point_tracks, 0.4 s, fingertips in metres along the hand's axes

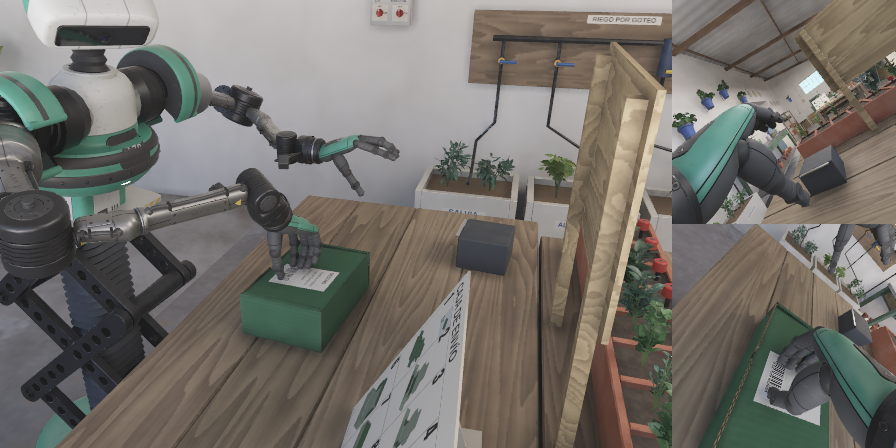R -91 82 1114, 1 91 41, 46 -37 81, 35, tips 16 21 124, 21 71 125, 4 72 125, -13 73 121, -27 74 110. L 89 -112 1296, 75 66 3, -58 65 49, 96, tips 15 12 123, 21 -105 124, 4 -106 126, -13 -107 122, -28 -103 103. Base. Camera 1406, 0 -91 -41
0: (285.1, 208.4, 1.065)
1: (280.0, 272.1, 1.092)
2: (295.2, 259.8, 1.137)
3 thumb: (0.016, 0.021, 0.124)
4 index: (0.021, 0.071, 0.125)
5 middle: (0.004, 0.072, 0.125)
6 ring: (-0.013, 0.073, 0.121)
7 little: (-0.027, 0.074, 0.110)
10: (334.2, 137.3, 1.292)
11: (359.0, 190.2, 1.324)
12: (391.0, 154.5, 1.267)
13 thumb: (0.015, 0.012, 0.123)
14 index: (0.021, -0.105, 0.124)
15 middle: (0.004, -0.106, 0.126)
16 ring: (-0.013, -0.107, 0.122)
17 little: (-0.028, -0.103, 0.103)
base: (0.000, 0.000, 0.000)

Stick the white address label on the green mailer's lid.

0: (288.2, 210.4, 1.064)
1: (282.7, 274.3, 1.090)
2: (298.2, 261.7, 1.136)
3 thumb: (0.014, 0.021, 0.125)
5 middle: (0.004, 0.074, 0.126)
7 little: (-0.027, 0.075, 0.110)
10: (334.6, 137.7, 1.292)
11: (359.3, 190.6, 1.324)
12: (391.4, 154.9, 1.267)
13 thumb: (0.015, 0.013, 0.124)
14 index: (0.021, -0.106, 0.125)
17 little: (-0.028, -0.105, 0.102)
